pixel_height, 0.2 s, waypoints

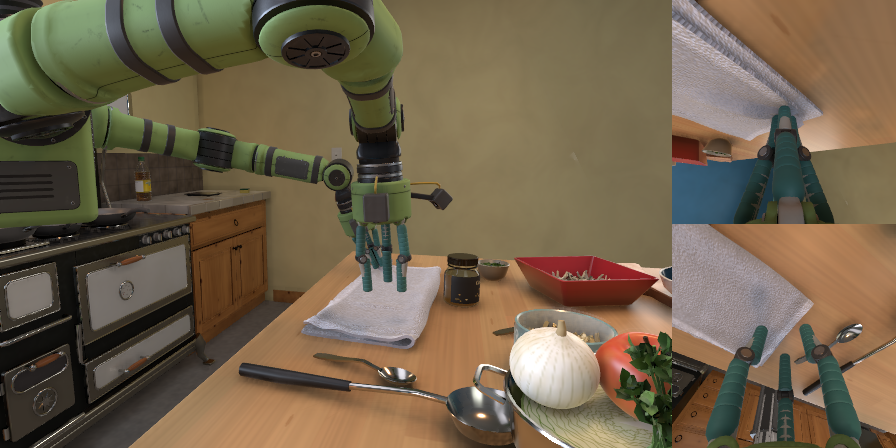R 72 179 620, 7 100 3, 73 -3 -68, 42. L 98 247 1009, 40 91 10, -77 28 57, 4. Camera 271, 0 15 99, 100 0 0

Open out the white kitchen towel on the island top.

R384279093 L377262022500500500496
